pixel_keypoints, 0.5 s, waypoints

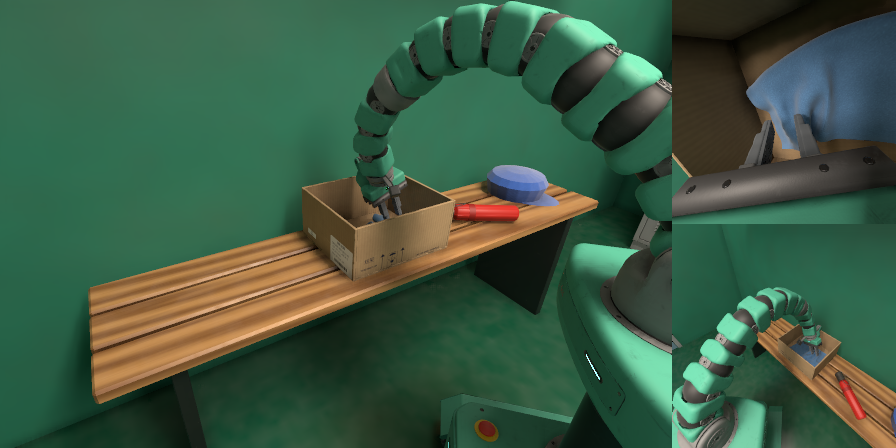R 155 -26 1043, 32 72 62, -81 55 -23, 29. Camera 542, 1 -88 -48

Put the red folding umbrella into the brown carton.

R548357433560420435536431414
